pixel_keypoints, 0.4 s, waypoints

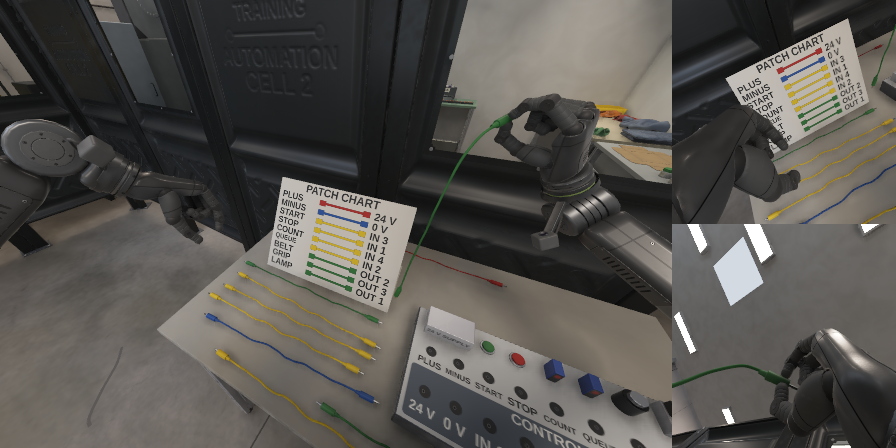R 253 -165 334, -76 -60 25, -6 -32 -94, 1, tips 18 34 106, 19 56 108, 7 45 62, -10 43 56, -22 42 51. L -253 13 441, 29 86 43, -52 52 -68, 17, tips 15 -25 124, 15 -69 125, 6 -44 74, -10 -40 66, -22 -39 60. Base. Head 0 34. Camera 1382, 0 -79 -61

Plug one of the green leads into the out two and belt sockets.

R744432384645378339653365342t500506497i501493495m500500500r500500500l500500500 L346431513373522515387509505t500500500i500500500m500501500r500500500l500500500 B500500500 E500500
